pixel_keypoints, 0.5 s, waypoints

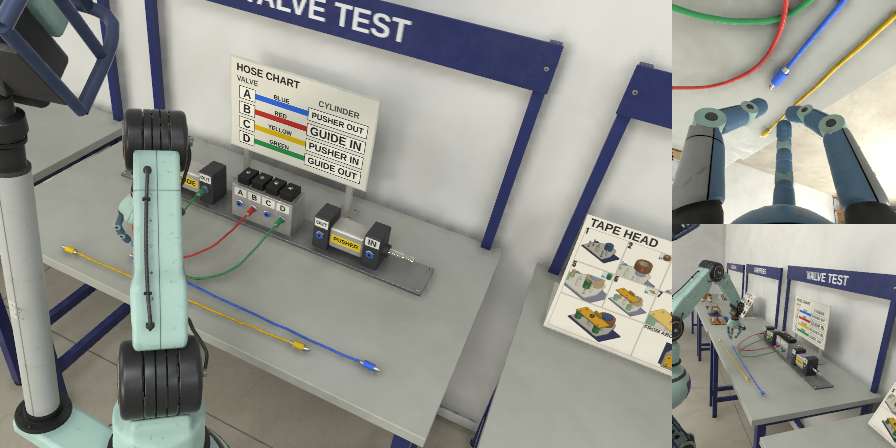R -504 36 1429, -38 68 63, -33 54 -78, 18, tips 0 -29 147, 9 5 147, -10 6 147. Base. Camera 1032, 11 -79 -60

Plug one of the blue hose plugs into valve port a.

R306470500303514500293526500t500500500i500501499m500500500 B500490500
